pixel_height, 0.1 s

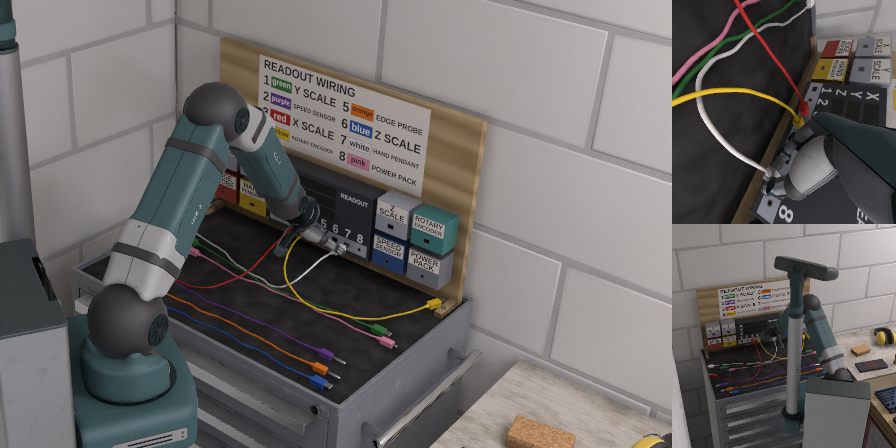R 59 1048 1822, 72 67 18, -39 17 90, 9, tips 14 15 126, 20 39 113, 5 40 64. Base. Camera 1118, 3 48 88, 100 -6 0

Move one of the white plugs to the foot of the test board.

R331243071500501501491t500506500i500496497m500500501 B500500500
